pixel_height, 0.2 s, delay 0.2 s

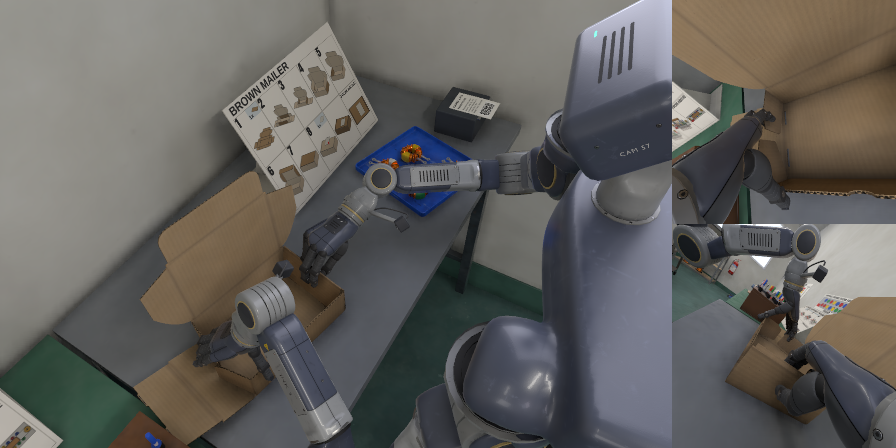R -88 874 616, -36 87 -34, -62 -49 -61, 10, tips 14 39 122, 23 64 125, 7 64 125, -11 46 60, -21 40 51. L -206 866 432, 17 98 -11, 93 -20 -31, 96, tips -7 -1 122, 22 -130 106, 4 -130 108, -12 -130 104, -31 -125 84. Base. Camera 922, -4 75 66, 100 6 0

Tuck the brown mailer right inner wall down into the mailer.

R317276050502500495490t506530485i499482493m498482490r500499499l500500500 L250360055500499500500t502493502i494499499m503505502r500500500l500500500 B500500500
